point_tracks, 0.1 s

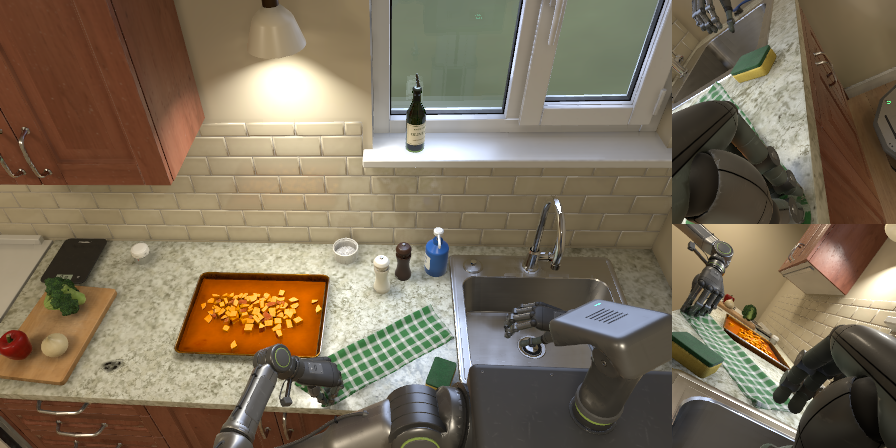R 514 322 1522, -54 49 68, -80 -56 -23, 40, tips 18 26 148, 25 84 149, 5 84 149, -15 85 145, -33 88 130. L -20 484 1486, 11 72 68, -97 23 -9, 0, tips 18 -44 149, 25 -60 150, 5 -60 149, -15 -58 145, -33 -60 130. Camera 2292, -7 -73 -68
0: (550.5, 321.0, 1.441)
1: (523.7, 342.0, 1.529)
2: (508.4, 331.2, 1.515)
3: (0.018, 0.026, 0.148)
4: (0.025, 0.084, 0.149)
5: (0.005, 0.084, 0.149)
6: (-0.015, 0.085, 0.145)
7: (-0.033, 0.088, 0.130)
10: (322.0, 374.8, 1.404)
11: (324.2, 398.6, 1.485)
12: (331.2, 396.7, 1.486)
13: (0.018, -0.044, 0.149)
14: (0.025, -0.060, 0.150)
15: (0.005, -0.060, 0.149)
16: (-0.015, -0.058, 0.145)
17: (-0.033, -0.060, 0.130)

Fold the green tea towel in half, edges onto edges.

0: (550.5, 321.0, 1.441)
1: (523.7, 341.9, 1.529)
2: (508.4, 331.2, 1.516)
3: (0.018, 0.027, 0.148)
5: (0.005, 0.084, 0.150)
7: (-0.032, 0.088, 0.130)
10: (322.7, 374.9, 1.405)
11: (325.0, 398.7, 1.486)
12: (332.0, 396.8, 1.488)
13: (0.019, -0.060, 0.144)
14: (0.024, -0.053, 0.147)
15: (0.005, -0.057, 0.148)
